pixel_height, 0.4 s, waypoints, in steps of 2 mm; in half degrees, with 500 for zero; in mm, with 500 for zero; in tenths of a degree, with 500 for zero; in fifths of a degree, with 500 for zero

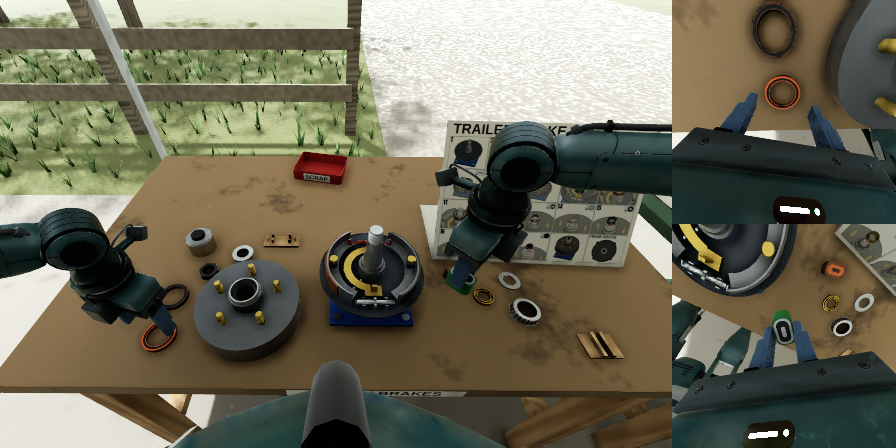R 201 382 284, 0 100 0, 73 0 68, 26. L -324 478 253, 0 100 0, 97 0 -26, 72. Base. Head 0 44. Camera 1337, 0 70 72, 100 0 0

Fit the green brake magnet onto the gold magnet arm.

R422252500500450500489 L147320429 B500500500
